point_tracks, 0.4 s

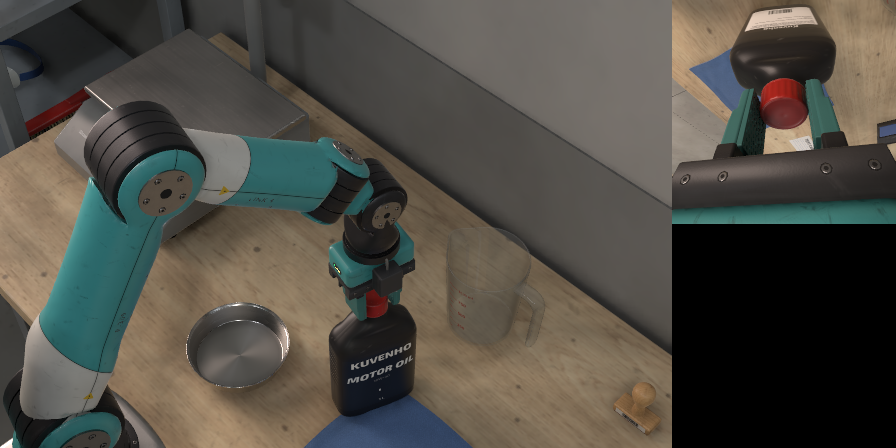R 47 93 1371, 4 67 74, 87 -39 30, 39. Camera 1317, -2 -66 -75
0: (370.2, 233.6, 1.282)
1: (351.8, 304.9, 1.362)
2: (391.1, 286.3, 1.380)

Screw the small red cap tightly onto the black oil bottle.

0: (370.4, 243.2, 1.297)
1: (352.7, 304.9, 1.386)
2: (390.2, 303.8, 1.385)
